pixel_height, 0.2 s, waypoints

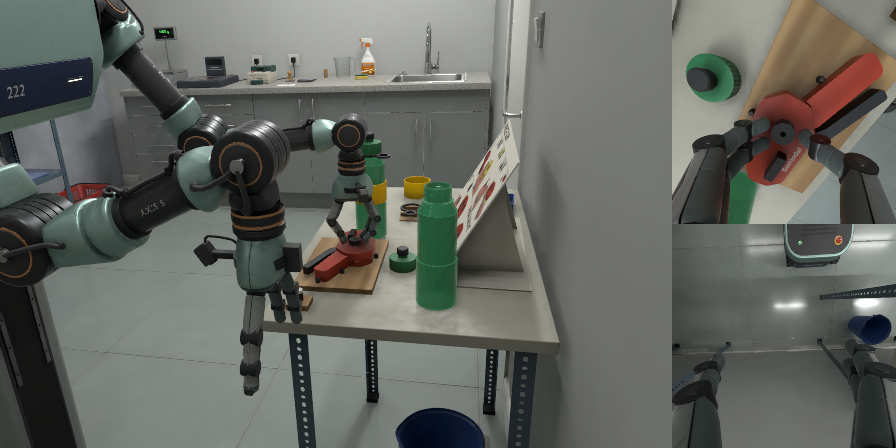R -98 373 580, 0 100 0, 20 0 98, 126, tips 0 -75 146, 12 74 147, -12 74 147. L 18 467 1147, 0 100 1, -97 0 -23, 30, tips 0 24 145, 12 -23 147, -12 -23 147. Base. Camera 536, -2 36 93, 100 5 0

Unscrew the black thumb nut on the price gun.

R270342163 L354235069499551501501t500500500i500500500m500501500
